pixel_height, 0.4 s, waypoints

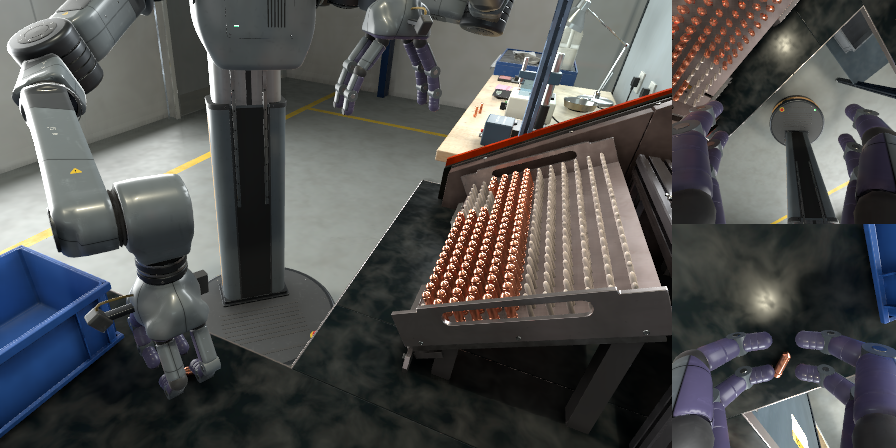R -201 521 426, -3 100 -3, -67 0 74, 25, tips 22 -22 156, 22 22 156, -22 23 156, -22 -22 156. L 110 206 796, 0 100 0, -94 0 -35, 151, tips 22 88 176, 22 -88 176, -22 -88 176, -22 88 176. Camera 546, 3 51 86, 100 -7 0

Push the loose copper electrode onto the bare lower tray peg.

R173366025501529500501t500499500i500500500m500500500r500500500 L386100340
